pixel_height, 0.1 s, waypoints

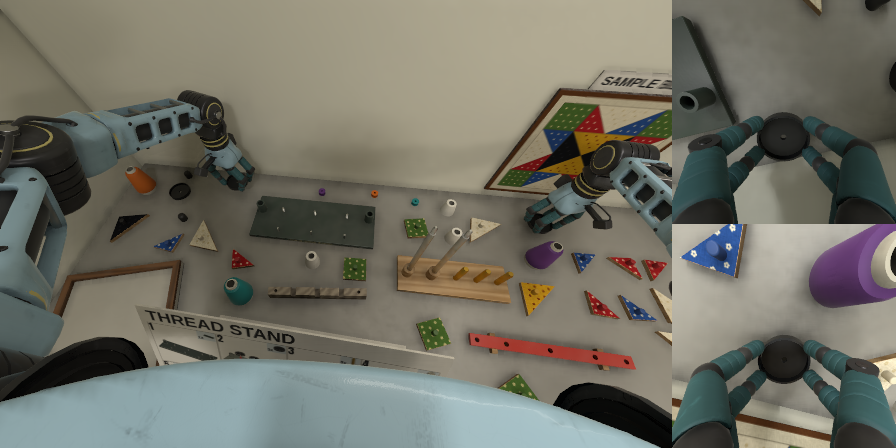R 539 582 356, 0 100 0, -98 0 -22, 40, tips 19 -28 131, 19 28 131, -19 29 131, -19 -28 131. L -282 567 485, 0 100 1, -93 0 38, 39, tips 19 27 131, 19 -29 131, -19 -30 131, -19 28 131. Base. Head 5 59. Camera 623, 0 86 51, 100 0 0

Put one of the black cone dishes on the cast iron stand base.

R542220041500500500485t500510498i500484496m500484496r500516496 L244178079500500500485t500490498i500517496m500518496r500483496 B500500500 E499500
